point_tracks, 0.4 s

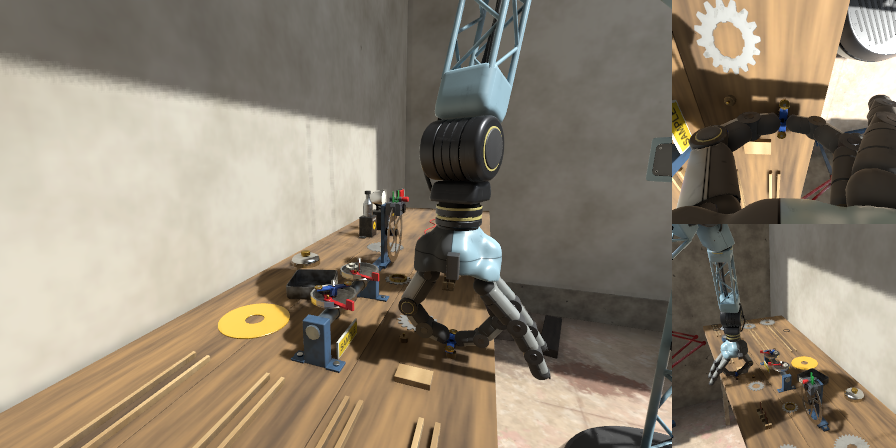R 173 174 492, 3 98 21, 92 5 -40, 6, tips 0 -17 157, 30 113 166, 0 13 160, -30 108 169. Camera 303, -3 -98 -21
0: (455.1, 262.9, 0.467)
1: (442.3, 338.2, 0.497)
2: (461.1, 341.6, 0.486)
3: (0.000, -0.017, 0.157)
4: (0.030, 0.113, 0.166)
5: (0.000, 0.013, 0.160)
6: (-0.030, 0.108, 0.169)

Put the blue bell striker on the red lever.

0: (452.1, 225.8, 0.461)
1: (441.5, 304.5, 0.490)
2: (455.9, 306.6, 0.482)
3: (0.000, -0.013, 0.156)
4: (0.030, 0.109, 0.169)
5: (0.000, 0.008, 0.158)
6: (-0.030, 0.106, 0.170)
